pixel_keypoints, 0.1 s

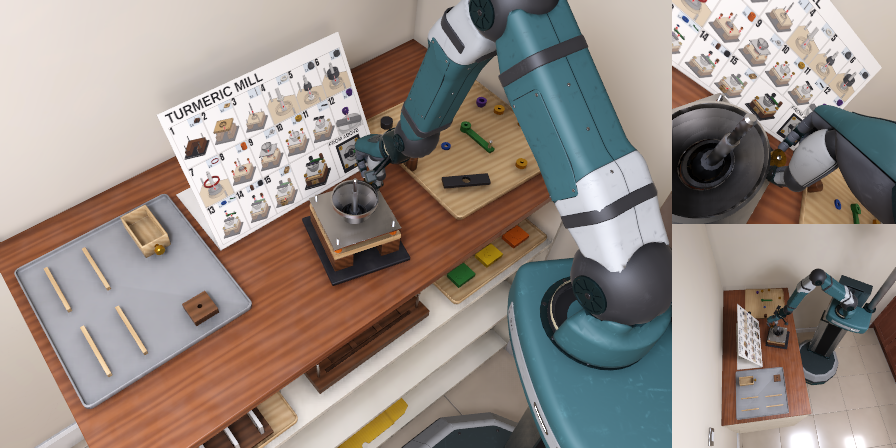R 69 -91 1252, 1 62 78, -49 -68 54, 16, tips 16 25 124, 15 67 126, 7 44 71. Base. Camera 1029, -1 -62 -78

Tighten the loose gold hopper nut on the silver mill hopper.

R534367500537438502529424499t485504500i514496500m500500500 B500500500
